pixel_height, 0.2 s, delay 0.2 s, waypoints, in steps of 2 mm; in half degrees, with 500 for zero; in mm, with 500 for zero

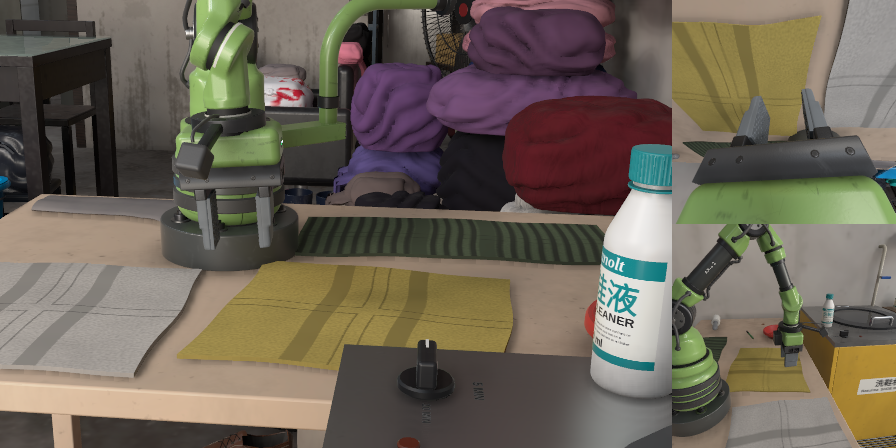R -92 252 824, 7 100 1, -100 7 1, 42. Camera 1110, 0 28 96, 100 -1 0

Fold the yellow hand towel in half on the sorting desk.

R206307391499523499500
